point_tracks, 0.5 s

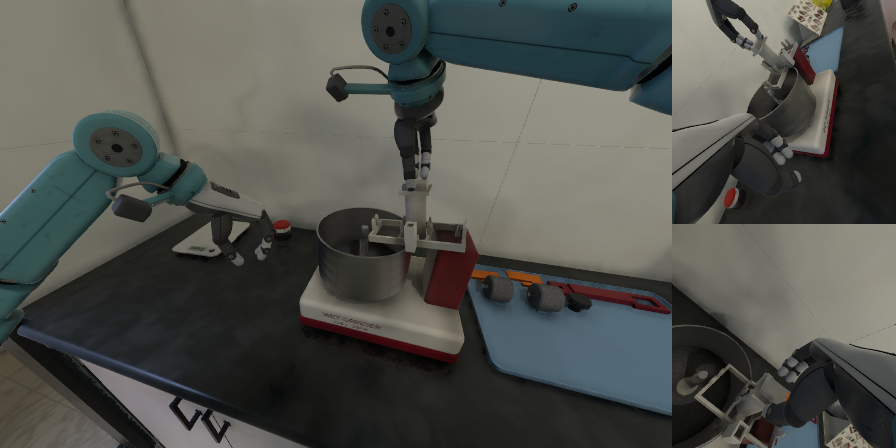R 135 -81 383, 17 89 43, 47 -45 76, 46, tips 15 16 125, 21 77 125, 4 78 125. L -152 55 393, 0 87 49, -84 26 -47, 21, tips 15 -29 124, 21 -65 125, 5 -65 125. Base. Head 0 29. Camera 450, 0 -87 -49
0: (412.5, 96.0, 0.332)
1: (409.6, 181.4, 0.358)
2: (417.3, 170.1, 0.408)
3: (0.015, 0.016, 0.125)
4: (0.021, 0.077, 0.125)
5: (0.004, 0.078, 0.125)
10: (233.9, 189.5, 0.334)
11: (236.2, 258.0, 0.383)
12: (260.5, 250.4, 0.403)
13: (0.015, -0.029, 0.124)
14: (0.021, -0.065, 0.125)
15: (0.005, -0.065, 0.125)
base: (0.000, 0.000, 0.000)
head: (0.001, 0.514)

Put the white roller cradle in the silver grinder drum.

0: (412.7, 101.2, 0.335)
1: (409.8, 185.4, 0.361)
2: (417.4, 174.0, 0.411)
3: (0.015, 0.018, 0.125)
4: (0.021, 0.075, 0.125)
5: (0.004, 0.076, 0.125)
10: (233.7, 189.4, 0.334)
11: (236.1, 258.0, 0.383)
12: (260.3, 250.4, 0.403)
13: (0.015, -0.028, 0.124)
14: (0.021, -0.064, 0.125)
